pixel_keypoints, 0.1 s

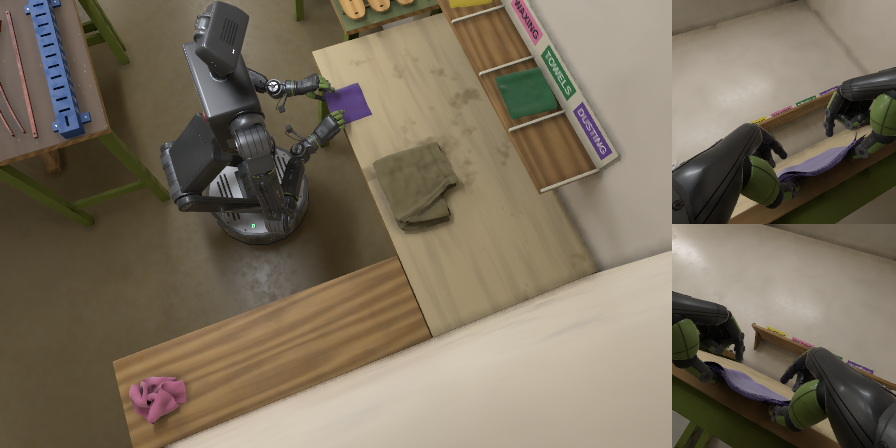R 14 -422 1791, 57 -48 67, 48 -47 -74, 19, tips 15 23 125, 15 71 126, 6 43 74, -10 40 66, -21 39 59. L -22 -514 1817, 85 23 48, -53 35 77, 20, tips 15 -23 125, 15 -72 125, 6 -44 75, -10 -40 66, -21 -39 60. Base. Camera 1624, 4 -28 -96

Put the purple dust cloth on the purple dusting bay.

R485355501500344499504337504t500505500i500494500m500500500r500500500l500500500 L467291501491311499495305504t500495499i500504500m500500500r500501500l500501499
